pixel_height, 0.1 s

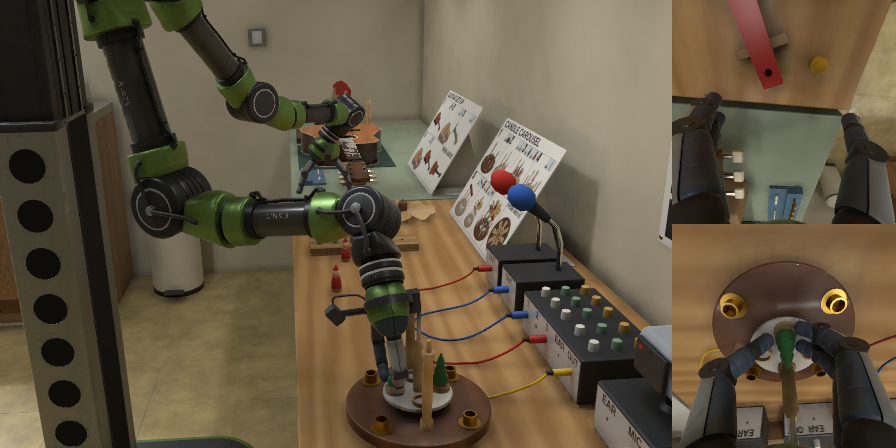R 73 516 856, 10 99 5, -13 -3 99, 22, tips 0 -20 145, 12 19 146, -12 20 146. L -43 525 1931, 0 100 0, -100 0 -7, 126, tips 0 75 145, 12 -74 147, -12 -74 147. Base. Camera 576, -1 31 95, 100 2 0

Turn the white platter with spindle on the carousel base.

R394371070500500500502t500498500i500502500m500500500 L324187051500500500500 B500500500
